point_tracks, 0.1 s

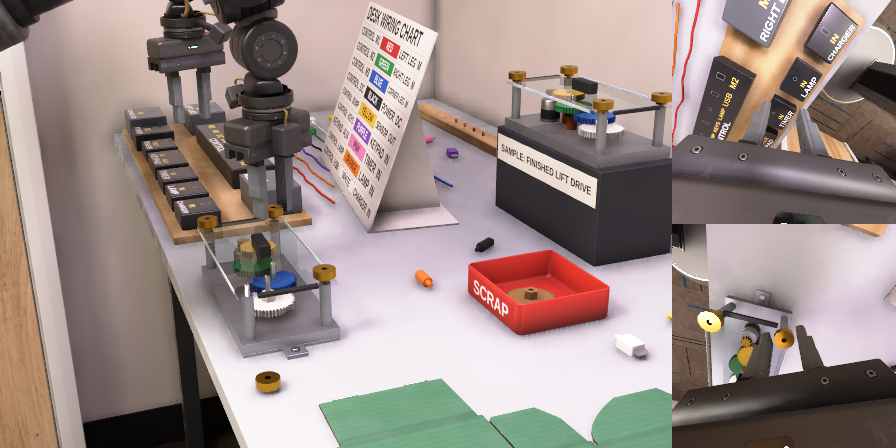R -83 -25 1175, 3 94 35, 69 -27 68, 32. L -229 -176 1417, 4 94 34, -81 23 -55, 35. Base. Camera 1272, -3 -94 -35
0: (266.3, 115.1, 1.134)
1: (257.0, 209.5, 1.158)
2: (285.7, 199.4, 1.193)
10: (183.8, 35.6, 1.376)
11: (175.2, 114.9, 1.402)
12: (206.2, 109.2, 1.432)
base: (0.000, 0.000, 0.000)

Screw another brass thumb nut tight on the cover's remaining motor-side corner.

0: (265.4, 115.5, 1.134)
1: (264.8, 211.2, 1.152)
2: (278.0, 198.5, 1.199)
10: (183.9, 35.5, 1.376)
11: (175.3, 114.8, 1.402)
12: (206.2, 109.2, 1.432)
